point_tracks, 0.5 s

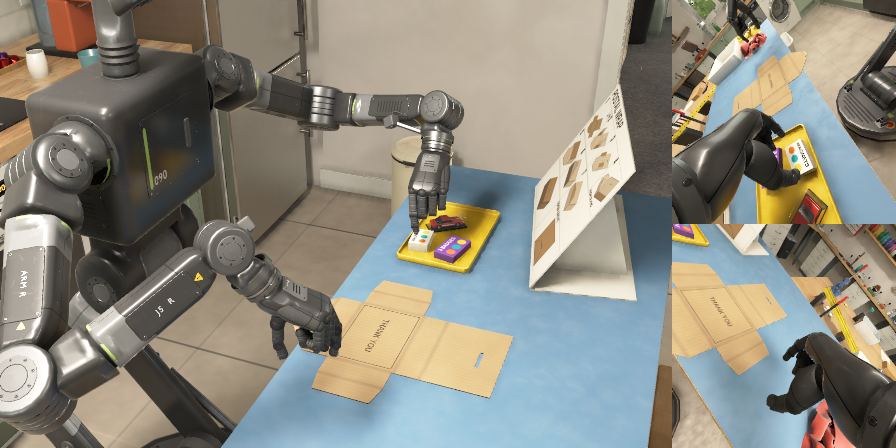R -41 188 1187, 3 87 50, 100 -4 1, 40, tips 15 9 125, 15 84 125, 6 44 75, -10 40 67, -21 39 59. L 172 -11 1617, 3 87 50, 32 -48 82, 37, tips 15 -11 124, 15 -83 126, 6 -44 74, -10 -40 66, -21 -39 60. Base. Camera 869, -3 -87 -50
0: (303.1, 282.3, 1.127)
1: (287.2, 349.7, 1.186)
2: (327.5, 348.0, 1.187)
3: (0.015, 0.009, 0.125)
4: (0.015, 0.084, 0.125)
5: (0.006, 0.044, 0.075)
6: (-0.010, 0.040, 0.067)
7: (-0.021, 0.039, 0.059)
10: (420.8, 164.5, 1.557)
11: (422.6, 211.2, 1.640)
12: (416.1, 224.5, 1.594)
13: (0.015, -0.011, 0.124)
14: (0.015, -0.083, 0.126)
15: (0.006, -0.044, 0.074)
16: (-0.010, -0.040, 0.066)
17: (-0.021, -0.039, 0.060)
base: (0.000, 0.000, 0.000)

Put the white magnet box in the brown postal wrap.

0: (303.1, 282.2, 1.127)
1: (287.1, 349.6, 1.187)
2: (327.6, 347.9, 1.187)
3: (0.014, 0.009, 0.125)
4: (0.016, 0.085, 0.125)
7: (-0.021, 0.040, 0.060)
10: (419.8, 183.7, 1.582)
11: (422.6, 227.0, 1.671)
12: (414.4, 244.3, 1.612)
13: (0.015, 0.000, 0.125)
14: (0.015, -0.092, 0.126)
